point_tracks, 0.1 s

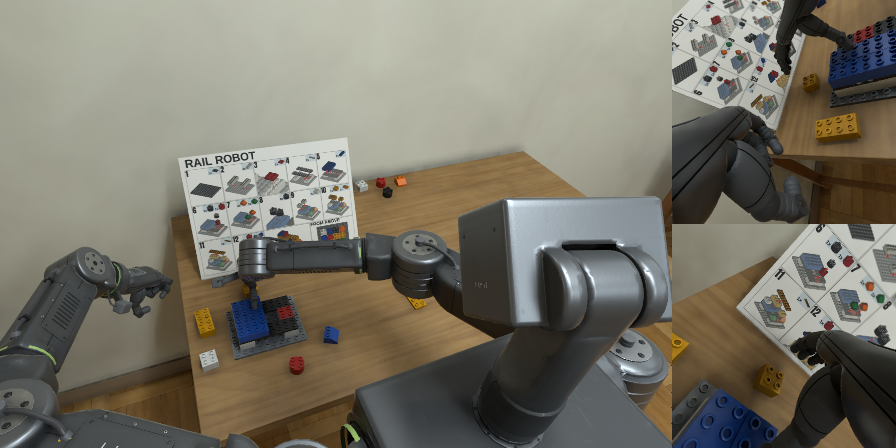R -198 143 946, -4 77 64, -34 -62 71, 81, tips 12 -21 97, 17 100 97, 4 101 99, -11 101 95, -24 98 78. L -370 165 851, -4 76 64, -48 55 -68, 16, tips 14 -20 91, 14 -59 92, 5 -37 63, -8 -34 55, -18 -33 50. Base. Camera 789, 4 -76 -64
0: (242.9, 247.3, 0.869)
1: (252.5, 302.4, 0.911)
2: (244.1, 270.4, 0.982)
3: (0.012, -0.021, 0.097)
4: (0.017, 0.100, 0.097)
5: (0.004, 0.101, 0.099)
6: (-0.011, 0.101, 0.095)
7: (-0.024, 0.098, 0.078)
10: (139.0, 262.5, 0.774)
11: (147.5, 309.8, 0.839)
12: (161.0, 297.9, 0.863)
13: (0.014, -0.020, 0.091)
14: (0.014, -0.059, 0.092)
15: (0.005, -0.037, 0.063)
16: (-0.008, -0.034, 0.055)
17: (-0.018, -0.033, 0.050)
base: (0.000, 0.000, 0.000)

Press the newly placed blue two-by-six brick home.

0: (243.9, 252.3, 0.881)
1: (253.3, 306.3, 0.923)
2: (245.0, 274.3, 0.994)
6: (-0.011, 0.101, 0.096)
10: (139.0, 262.6, 0.774)
11: (147.5, 309.9, 0.839)
12: (161.0, 298.0, 0.864)
13: (0.014, -0.019, 0.091)
14: (0.014, -0.059, 0.091)
16: (-0.008, -0.034, 0.056)
17: (-0.018, -0.033, 0.051)
